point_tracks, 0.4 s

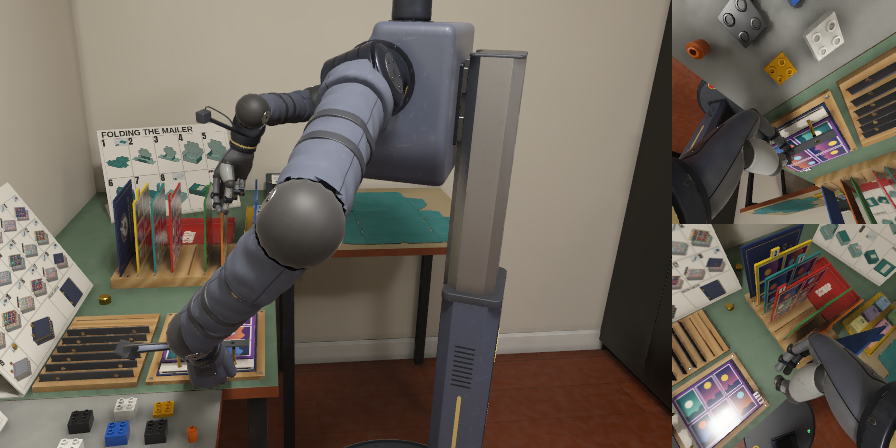R -246 -35 1243, -1 99 -16, -53 13 84, 5, tips 16 38 122, 23 57 124, 6 60 124, -10 40 62, -21 40 56. L -236 225 1017, -14 -19 97, -11 -97 -20, 0, tips 15 -39 124, 16 -52 126, 7 -45 63, -10 -42 56, -22 -42 51. Base. Camera 631, 2 -94 -35
0: (225.5, 154.5, 1.262)
1: (225.4, 206.2, 1.233)
2: (221.2, 208.0, 1.254)
3: (0.016, 0.038, 0.122)
4: (0.023, 0.057, 0.124)
5: (0.006, 0.060, 0.124)
6: (-0.010, 0.040, 0.062)
7: (-0.021, 0.040, 0.056)
10: (197.7, 377.7, 0.901)
11: (203.3, 342.3, 1.015)
12: (205.1, 352.5, 1.019)
13: (0.015, -0.039, 0.124)
14: (0.016, -0.052, 0.126)
15: (0.007, -0.045, 0.063)
16: (-0.010, -0.042, 0.056)
17: (-0.022, -0.042, 0.051)
base: (0.000, 0.000, 0.000)

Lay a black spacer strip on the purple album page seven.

0: (236.9, 130.1, 1.263)
1: (238.0, 184.0, 1.258)
2: (227.5, 183.2, 1.278)
3: (0.015, 0.033, 0.124)
4: (0.023, 0.061, 0.125)
5: (0.006, 0.062, 0.125)
6: (-0.010, 0.040, 0.064)
7: (-0.021, 0.040, 0.058)
10: (199.1, 379.9, 0.902)
11: (204.5, 344.3, 1.017)
12: (206.3, 354.6, 1.021)
13: (0.017, -0.048, 0.121)
14: (0.018, -0.044, 0.122)
15: (0.007, -0.044, 0.063)
16: (-0.011, -0.042, 0.057)
17: (-0.021, -0.042, 0.051)
